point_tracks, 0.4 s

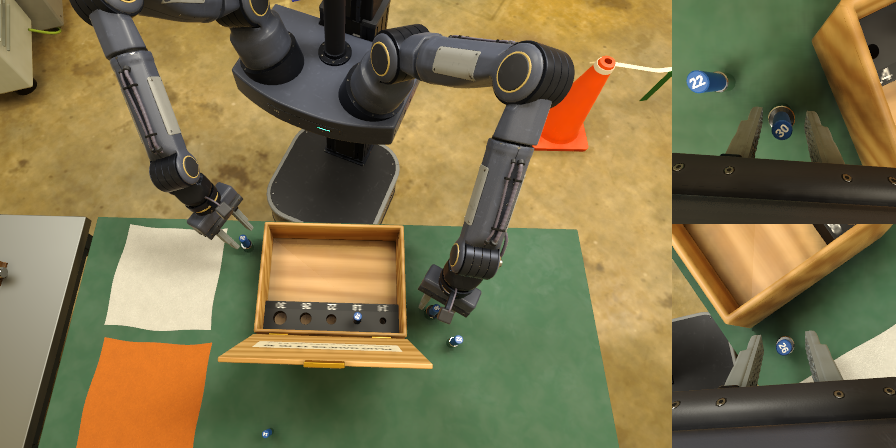R -216 24 963, 38 55 74, -53 79 -31, 42. L 217 190 943, -14 57 81, -85 -49 20, 42. Base. Camera 1002, -1 -37 -93
0: (207.3, 202.7, 0.874)
1: (247.5, 222.8, 0.973)
2: (231.1, 244.6, 0.954)
10: (452.7, 283.9, 0.846)
11: (420.6, 301.4, 0.949)
12: (445.7, 316.3, 0.936)
base: (0.000, 0.000, 0.000)

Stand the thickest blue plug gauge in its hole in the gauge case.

0: (207.2, 202.5, 0.874)
1: (247.4, 222.6, 0.973)
2: (231.0, 244.4, 0.954)
10: (452.2, 284.4, 0.849)
11: (428.6, 306.6, 0.948)
12: (436.8, 311.5, 0.944)
